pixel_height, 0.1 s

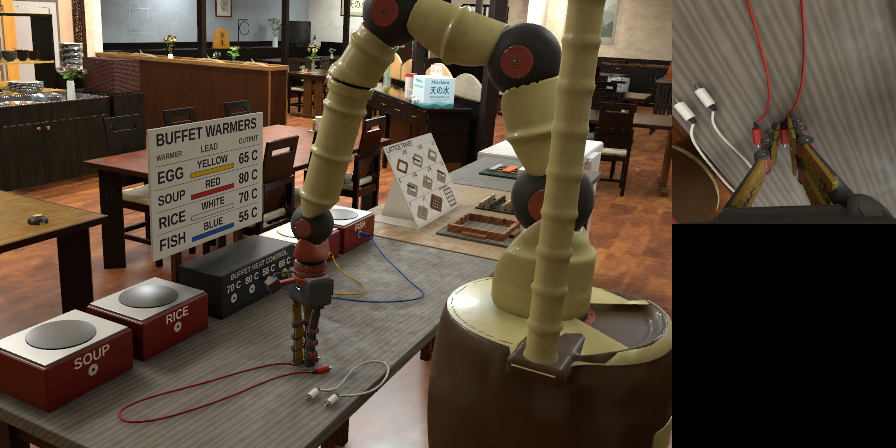R -34 653 1271, -1 100 0, -54 -1 84, 12. Base. Camera 674, 1 28 96, 100 -4 0

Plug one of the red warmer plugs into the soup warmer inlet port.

R307355022499500499488 B500500500
